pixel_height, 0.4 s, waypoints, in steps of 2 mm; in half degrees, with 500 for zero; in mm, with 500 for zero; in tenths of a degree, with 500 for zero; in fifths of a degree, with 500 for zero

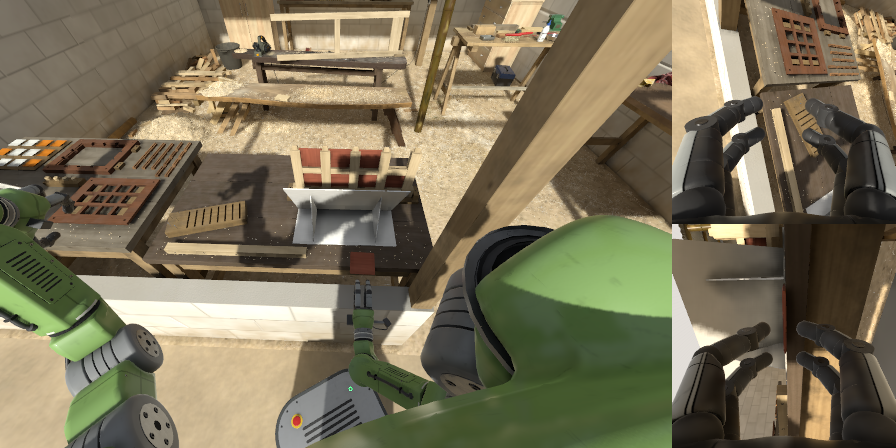R 93 802 353, 4 0 100, 0 100 0, 26, tips 18 -21 147, 18 21 146, -18 21 146, -18 -21 146. L -604 385 317, -48 71 52, 27 -44 86, 42, tips 18 29 146, 18 -30 147, -18 -29 147, -18 29 147. Base. Head -26 52. Camera 1546, 0 78 62, 100 0 0

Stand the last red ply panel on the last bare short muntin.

R362271371500504500501t500499500i500501500m500501500r500499500 L047219580500500500501t500500500i500500500m500499500r500500500 B500500500
